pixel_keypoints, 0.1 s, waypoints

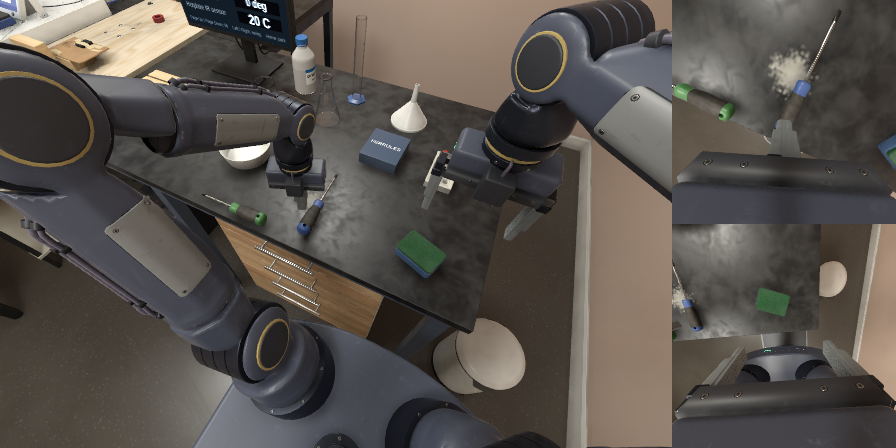R 193 -14 417, 0 55 83, 89 38 -25, 110. L -77 -47 648, 0 55 83, 100 6 -4, 0. Camera 593, 0 -55 -83

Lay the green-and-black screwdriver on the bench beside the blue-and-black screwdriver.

R687407470597474478689525475 L453408496474465498447465496
